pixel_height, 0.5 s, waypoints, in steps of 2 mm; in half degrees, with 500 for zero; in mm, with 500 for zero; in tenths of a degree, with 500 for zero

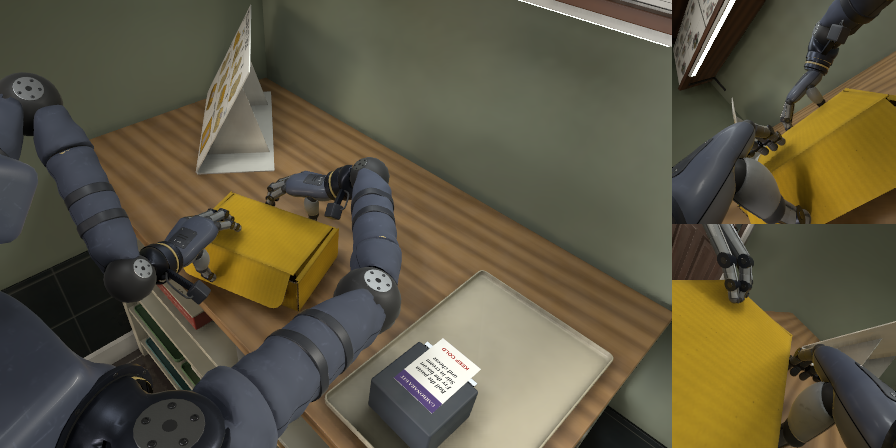R -78 722 846, -31 94 14, -86 -34 39, 82, tips 15 -2 125, 21 95 125, 4 95 125, -13 96 122, -28 97 106. L -193 691 709, 24 83 50, -36 55 -75, 87, tips 15 5 124, 21 -98 126, 4 -97 126, -12 -98 122, -28 -98 106. Base. Camera 1653, 2 66 75, 100 -3 0

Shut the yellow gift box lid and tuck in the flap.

R289216466500500500499t500500500i501501501m500500500r500500500l500500500 L226245480507500497489t500499501i500500500m500500500r500500500l500500500 B500500500
